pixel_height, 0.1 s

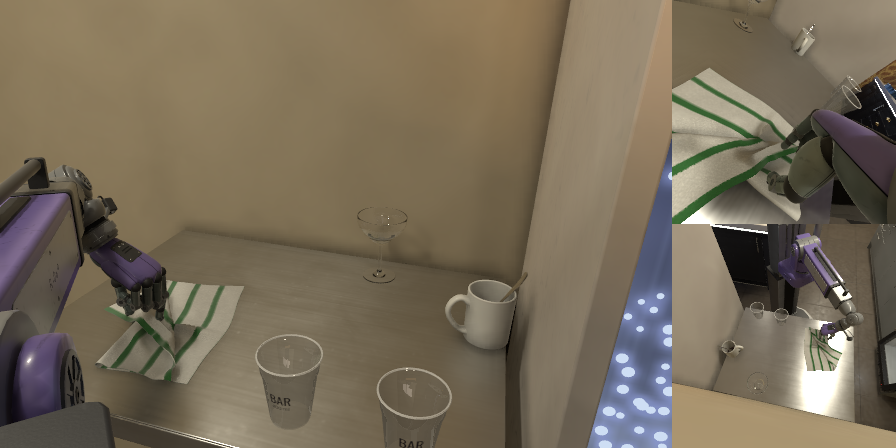R -312 468 738, -6 100 2, 98 7 -18, 19, tips 15 21 122, 15 74 123, 6 36 87, -9 32 78, -18 32 70. Camera 526, 1 38 92, 100 -2 0

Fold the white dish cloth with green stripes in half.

R154321058499520501501t500500500i500500500m500500499r500500500l500500500
